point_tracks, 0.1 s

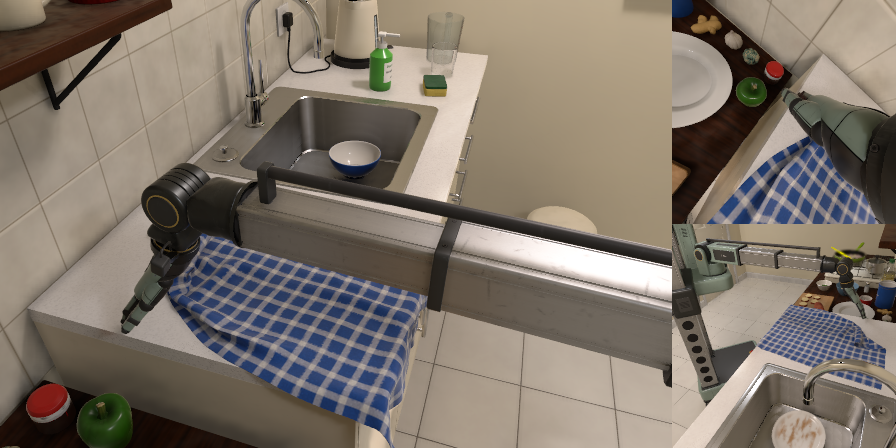R -229 155 819, 36 80 48, -90 16 42, 30, tips 56 104 74, 27 143 96, 4 154 101, -18 145 97. Camera 1564, 0 -80 -60
0: (142.2, 264.3, 0.762)
1: (197.3, 323.1, 0.809)
2: (171.7, 325.8, 0.830)
3: (0.056, 0.104, 0.074)
4: (0.027, 0.143, 0.096)
5: (0.004, 0.154, 0.101)
6: (-0.018, 0.145, 0.097)

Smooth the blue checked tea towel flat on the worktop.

0: (137.0, 247.9, 0.743)
1: (193.8, 309.1, 0.789)
2: (167.8, 312.2, 0.810)
3: (0.056, 0.103, 0.074)
5: (0.004, 0.153, 0.102)
